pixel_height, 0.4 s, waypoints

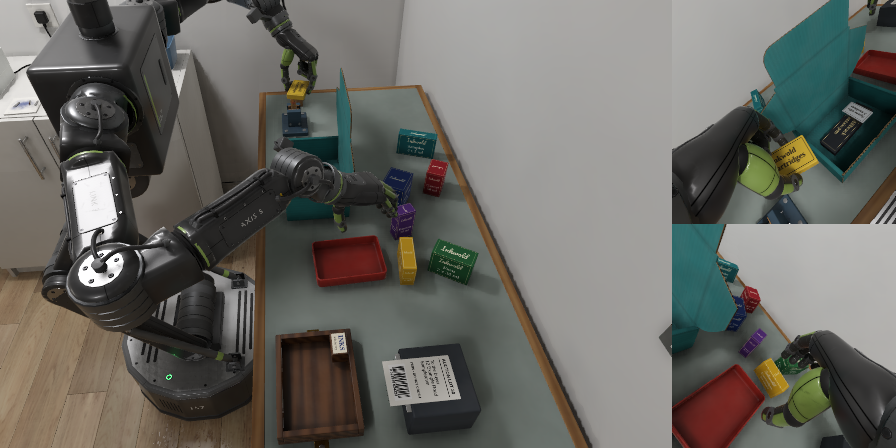R 55 617 619, 15 98 9, 85 -17 50, 72, tips 15 3 124, 21 90 125, 4 91 125, -13 91 122, -28 92 108. L -88 595 1057, -7 96 -25, -97 0 26, 27, tips 15 -16 125, 15 -70 125, 6 -45 63, -11 -43 56, -22 -42 51. Base. Camera 789, 1 72 69, 100 -1 0

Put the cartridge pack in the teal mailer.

R362215172500500500499t500500500i500500500m500501500r500501500l500500500 L299108176499482501485t501489499i501509499m500500500r500500500l501500501 B500500500
